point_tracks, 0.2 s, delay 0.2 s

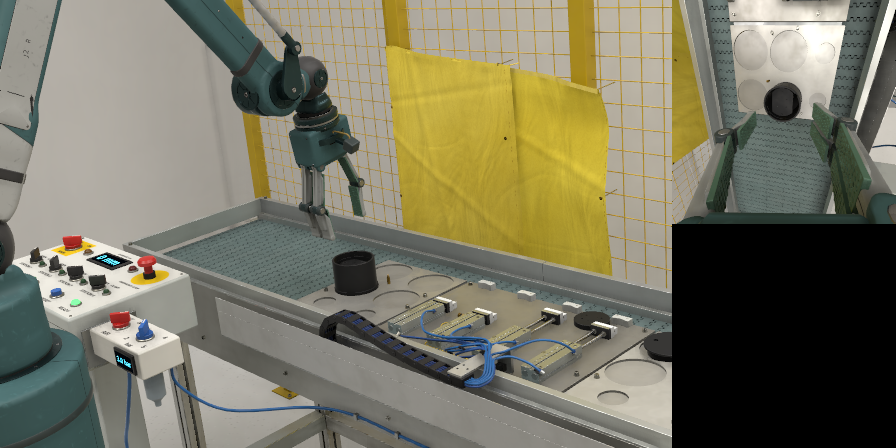R 9 -13 1976, 22 89 41, -70 43 -57, 94. Camera 753, -12 -94 -31
0: (326.5, 163.5, 1.927)
1: (358.6, 205.0, 2.008)
2: (319.8, 228.9, 1.943)

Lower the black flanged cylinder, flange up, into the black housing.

0: (303.8, 150.3, 1.877)
1: (344.6, 180.4, 1.967)
2: (308.9, 215.5, 1.915)
